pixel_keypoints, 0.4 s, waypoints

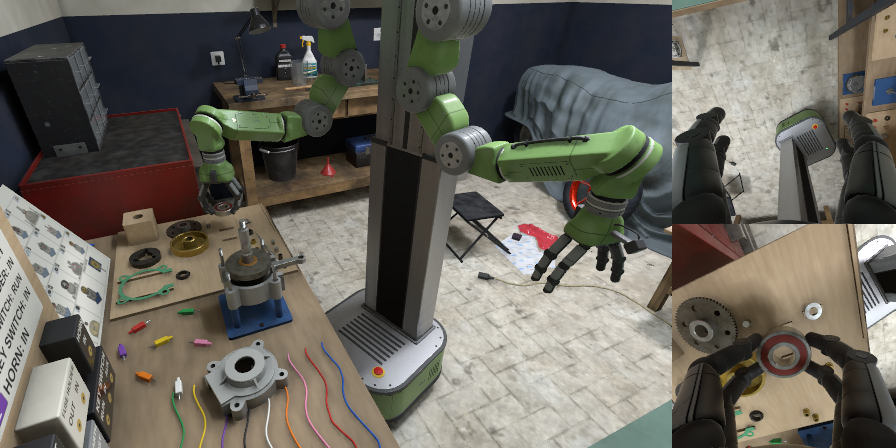R -335 -50 1146, 1 85 53, 100 -3 5, 45, tips 19 -30 146, 18 31 147, -18 30 146, -18 -31 146. L 474 102 760, 1 85 52, -98 11 -17, 126, tips 18 74 147, 18 -74 147, -18 -74 147, -18 74 147. Base. Camera 645, -1 -85 -52

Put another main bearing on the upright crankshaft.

R383403357380468365400467365t499517495i500474492m500475492r500525492 L758498500705583500769568500 B500500500
